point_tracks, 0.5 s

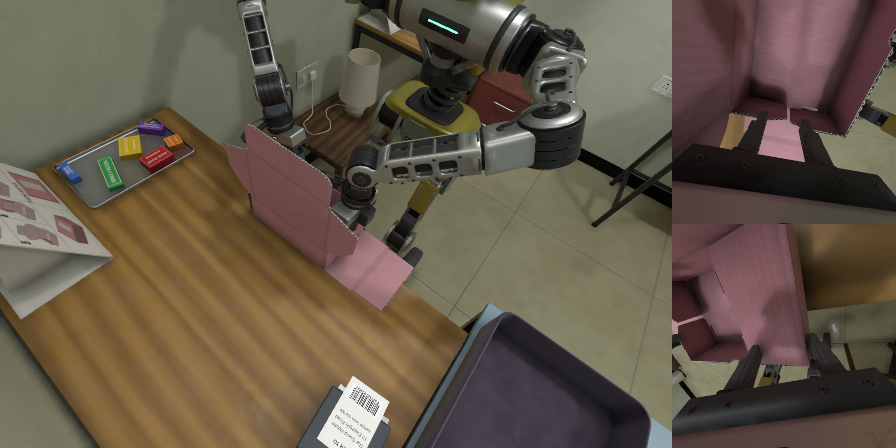R -112 -140 864, 14 72 68, -77 -35 53, 65. L 24 18 770, -13 58 80, 62 -58 52, 45. Base. Camera 1500, 11 -57 -82
0: (279.9, 126.6, 0.782)
1: (303.5, 173.4, 0.842)
2: (280.5, 164.7, 0.887)
10: (354.7, 197.6, 0.673)
11: (353.7, 222.8, 0.787)
12: (336.7, 239.5, 0.753)
base: (0.000, 0.000, 0.000)

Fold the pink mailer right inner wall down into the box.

0: (288.1, 143.0, 0.777)
1: (304.0, 184.1, 0.867)
2: (280.3, 167.5, 0.893)
10: (354.4, 201.3, 0.681)
11: (354.7, 224.7, 0.796)
12: (337.7, 241.7, 0.763)
